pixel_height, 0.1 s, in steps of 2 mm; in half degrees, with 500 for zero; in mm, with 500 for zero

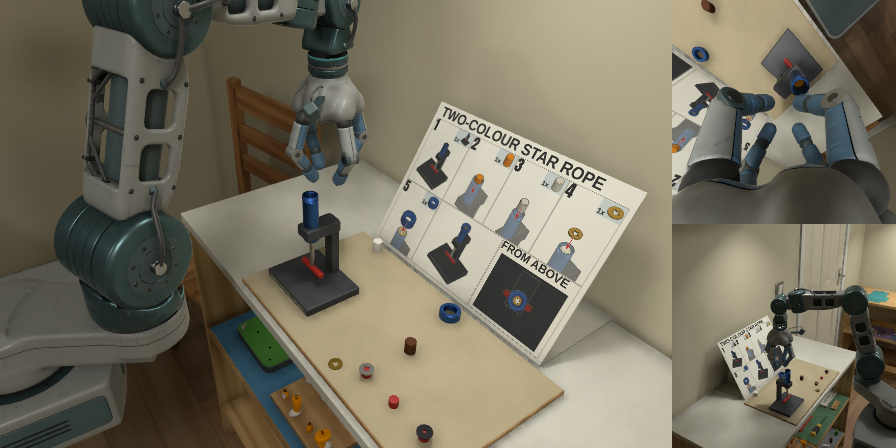R -12 425 804, 0 100 0, -53 0 85, 41, tips 0 -30 157, 29 0 157, 0 30 158, -29 0 157. Camera 1440, 0 55 83, 100 0 0

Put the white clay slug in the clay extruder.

R346175492500481500501t500500500i500500500m500500499r500500500
